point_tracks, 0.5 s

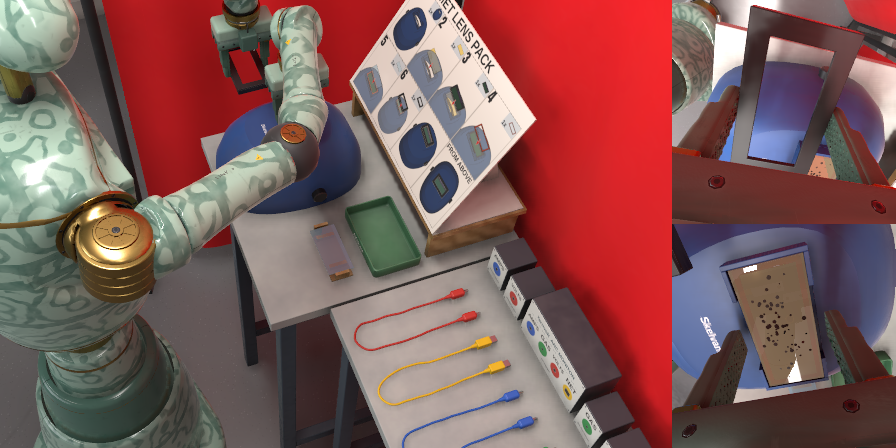R -76 -217 1635, -3 59 81, 93 -27 23, 63. L -179 -313 1658, -3 58 82, 93 -27 23, 66. Base. Camera 2249, 4 -58 -81
0: (295.8, 65.7, 1.538)
1: (275.8, 116.4, 1.625)
2: (316.1, 106.1, 1.645)
10: (241.0, 17.0, 1.560)
11: (265.3, 59.4, 1.668)
12: (223.4, 69.4, 1.648)
base: (0.000, 0.000, 0.000)

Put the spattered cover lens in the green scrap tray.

0: (295.8, 68.0, 1.542)
1: (276.6, 118.1, 1.630)
2: (315.4, 108.1, 1.649)
10: (241.0, 17.1, 1.560)
11: (262.9, 60.0, 1.667)
12: (225.9, 68.9, 1.649)
